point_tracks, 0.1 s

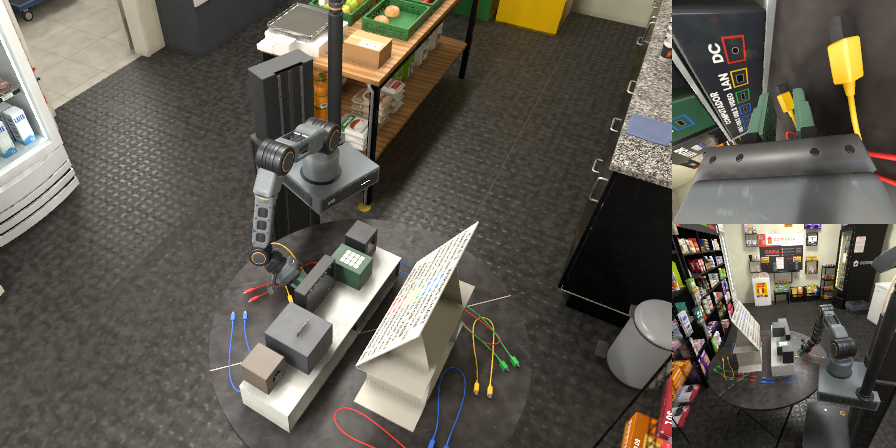R -108 206 1895, 76 59 26, -63 58 52, 24. Base. Camera 1535, 1 -70 -72
0: (275.9, 263.1, 1.864)
1: (307.4, 279.7, 1.883)
2: (299.8, 286.3, 1.906)
base: (0.000, 0.000, 0.000)

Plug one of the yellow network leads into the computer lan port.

0: (274.9, 262.4, 1.857)
1: (306.6, 279.1, 1.875)
2: (298.0, 286.9, 1.898)
